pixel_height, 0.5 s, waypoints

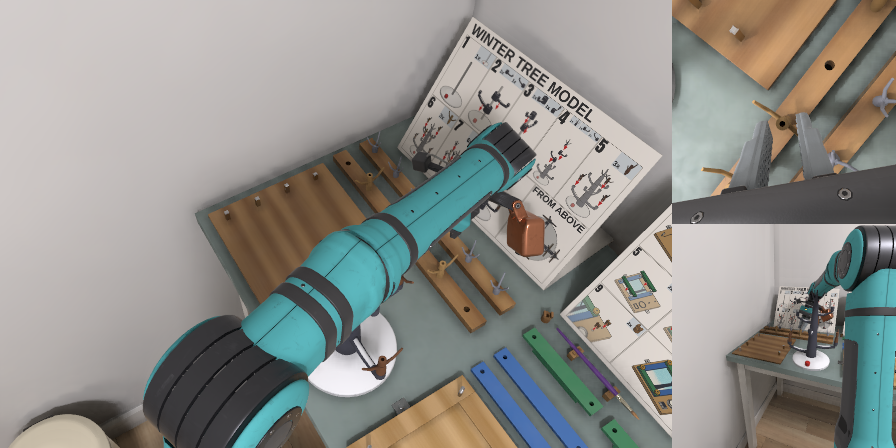R 154 863 608, -40 91 6, 16 0 99, 23. Base. Camera 925, 0 81 58, 100 0 0

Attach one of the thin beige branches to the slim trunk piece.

R417231049500500499477
